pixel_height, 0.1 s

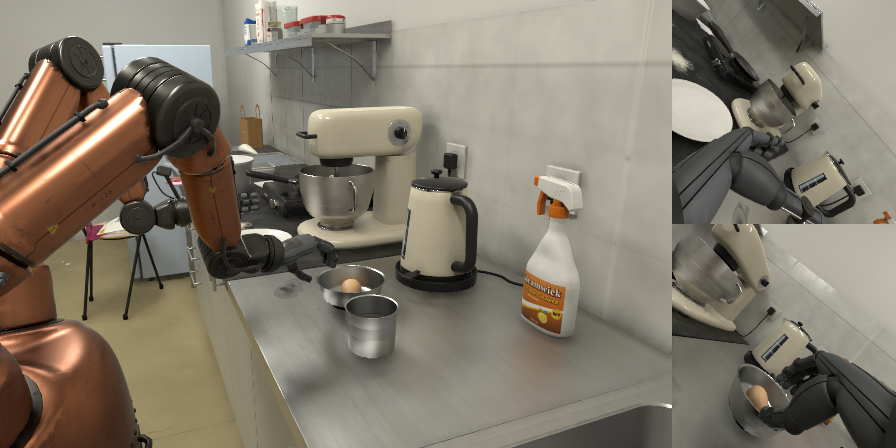R -42 369 938, 42 80 44, 71 -59 39, 34, tips 13 16 104, 17 63 105, 4 63 105, -11 63 102. L -197 263 1077, 96 -17 -23, -27 -23 -94, 81, tips 13 10 103, 18 -89 104, 3 -89 105, -11 -90 102. Camera 456, 0 29 96, 100 1 0

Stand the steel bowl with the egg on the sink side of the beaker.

R312271080498499493501t500499500i500500500m500500500r500500500 L243197193
